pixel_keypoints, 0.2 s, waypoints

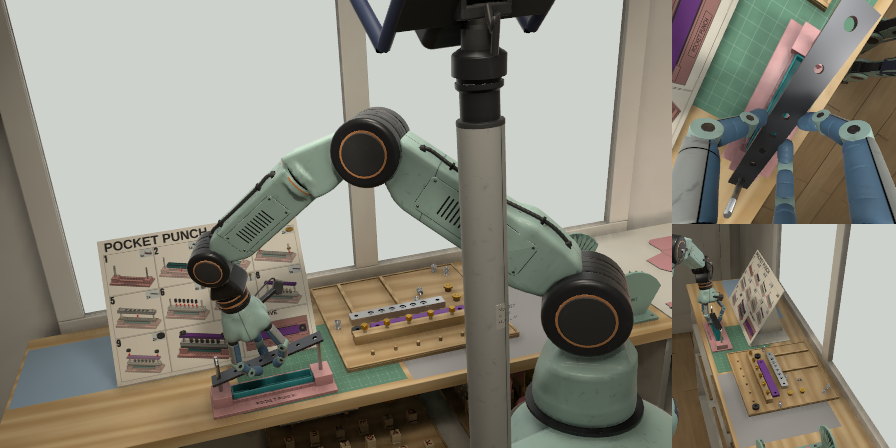R -132 258 1240, 30 79 53, 27 46 -85, 31, tips 0 -27 146, 18 13 145, -18 12 145. Base. Camera 787, -7 -92 -38

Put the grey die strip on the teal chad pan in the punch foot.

R406634500428692495431711505t500511496i497492498m503493498 B500500500
